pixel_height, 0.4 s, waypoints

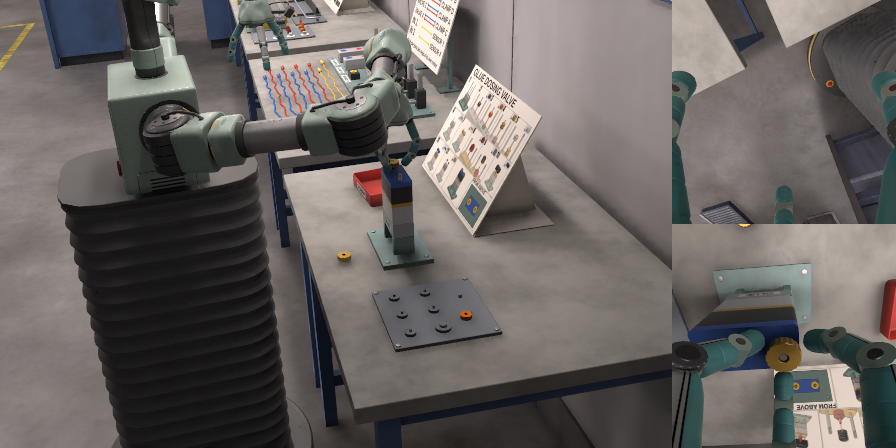R 70 667 1589, 0 100 0, 41 0 91, 38, tips 0 -27 146, 23 13 146, -23 13 147. L -233 540 2026, 0 100 0, 25 0 -97, 142, tips 0 82 147, 71 -41 147, -71 -41 147. Base. Camera 864, -3 45 89, 100 7 0

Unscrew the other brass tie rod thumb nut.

R391160196500500500491t500503500i497499500m504498500 L260057323500500500500 B500501500
